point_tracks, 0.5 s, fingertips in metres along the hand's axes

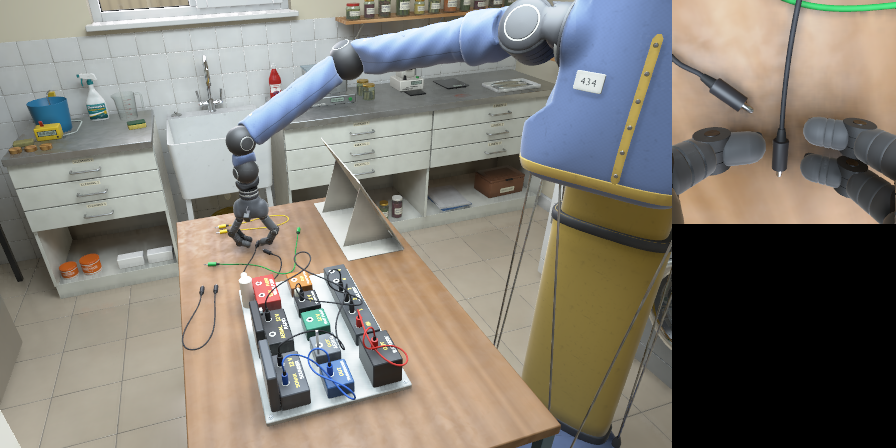R -267 67 1628, 3 87 49, -100 0 7, 26, tips 0 -25 158, 15 23 160, -15 24 160. Base. Camera 871, -3 -87 -50
0: (250.5, 211.3, 1.569)
1: (261.7, 243.2, 1.626)
2: (248.0, 243.1, 1.629)
3 thumb: (0.000, -0.025, 0.158)
4 index: (0.015, 0.023, 0.160)
5 middle: (-0.015, 0.024, 0.160)
base: (0.000, 0.000, 0.000)

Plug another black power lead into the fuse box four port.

0: (251.8, 215.4, 1.576)
1: (262.5, 247.0, 1.634)
2: (249.4, 246.9, 1.637)
3 thumb: (0.000, -0.023, 0.158)
4 index: (0.015, 0.021, 0.160)
5 middle: (-0.015, 0.022, 0.160)
base: (0.000, 0.000, 0.001)
